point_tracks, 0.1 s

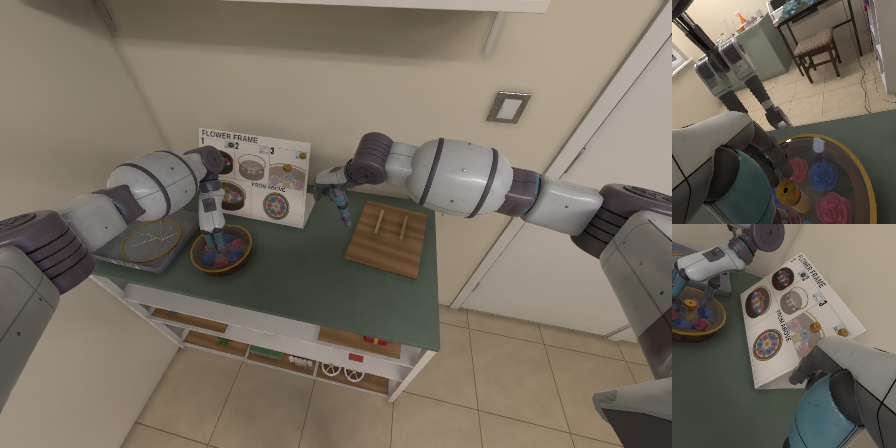R -13 -44 775, 0 67 74, -65 -56 51, 85, tips 21 -14 152, 22 128 153, 8 54 93. L -371 55 854, -1 67 74, -32 -70 64, 37, tips 20 -32 153, 34 -89 154, 9 -88 154. Base. Head -9 48. Camera 732, 0 -67 -74
0: (330.0, 175.0, 0.686)
1: (342.5, 218.0, 0.748)
2: (319.6, 198.8, 0.801)
3: (0.021, -0.014, 0.152)
4: (0.022, 0.128, 0.153)
5: (0.008, 0.054, 0.093)
10: (207.1, 214.0, 0.766)
11: (219.6, 233.7, 0.872)
12: (220.4, 246.7, 0.836)
13: (0.020, -0.032, 0.153)
14: (0.034, -0.089, 0.154)
15: (0.009, -0.088, 0.154)
base: (0.000, 0.000, 0.000)
head: (-0.158, 0.830)

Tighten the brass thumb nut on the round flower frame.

0: (330.1, 175.0, 0.686)
1: (342.6, 218.1, 0.748)
2: (319.6, 198.8, 0.802)
3: (0.022, -0.014, 0.152)
4: (0.022, 0.130, 0.153)
5: (0.008, 0.054, 0.094)
10: (207.1, 214.0, 0.766)
11: (219.3, 233.8, 0.872)
12: (220.6, 246.6, 0.837)
13: (0.021, -0.030, 0.153)
14: (0.034, -0.086, 0.154)
15: (0.009, -0.086, 0.155)
